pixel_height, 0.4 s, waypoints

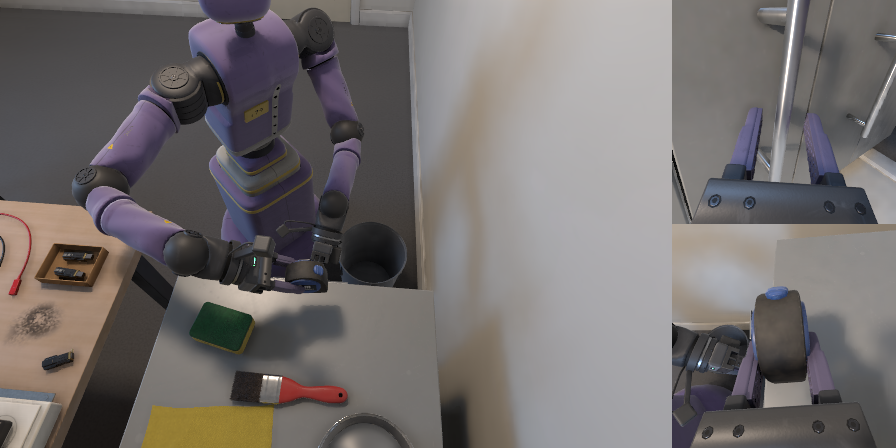R -64 568 255, 86 51 2, 2 0 -100, 32. L -46 761 330, -24 57 -78, 6 81 58, 35. Camera 799, 0 84 54, 100 0 0

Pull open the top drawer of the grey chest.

R296276231500500500468 L313283036500499500499
